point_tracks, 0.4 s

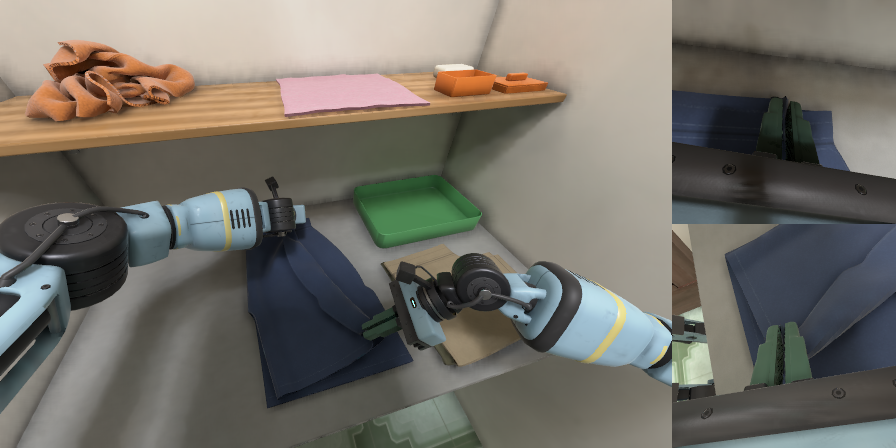R 65 200 453, -74 54 39, -10 -67 74, 5. L -147 -25 731, -10 -3 99, 99 -9 10, 6. Base. Head -3 42. Camera 1323, 0 -74 -67
0: (426.3, 303.0, 0.406)
1: (370.9, 336.0, 0.443)
2: (368.2, 323.0, 0.462)
10: (282.1, 214.6, 0.611)
11: (290.9, 214.4, 0.732)
12: (282.3, 215.1, 0.729)
base: (0.000, 0.000, 0.000)
head: (-0.051, 0.734)

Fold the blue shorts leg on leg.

0: (427.8, 304.3, 0.411)
1: (373.0, 337.3, 0.448)
2: (370.1, 323.4, 0.467)
10: (283.5, 215.0, 0.614)
11: (292.2, 214.7, 0.734)
12: (283.2, 215.4, 0.731)
head: (-0.053, 0.734)
